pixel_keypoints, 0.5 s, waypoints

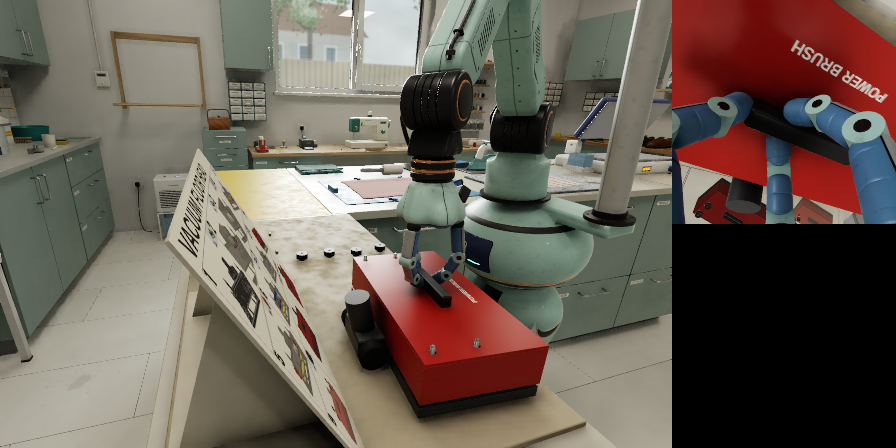R 136 81 534, 1 96 28, 23 27 -94, 22, tips 0 -32 144, 12 2 145, -13 3 144. Base. Camera 353, 2 -94 -33

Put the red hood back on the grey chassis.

R593469506584577494592589519t500505498i489496494m510496494 B500500500
